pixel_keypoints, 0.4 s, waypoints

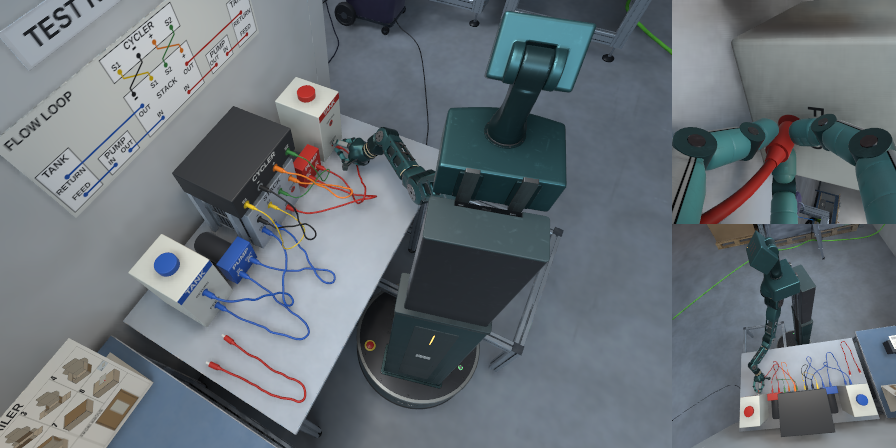R 8 -298 1554, -69 -31 65, 6 -92 -38, 10, tips 0 -14 151, 12 7 150, -11 7 150. Base. Camera 2055, -6 -50 -86

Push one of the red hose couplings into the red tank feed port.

R523391499500389500500372497t500526484i469483476m529483477 B500500500
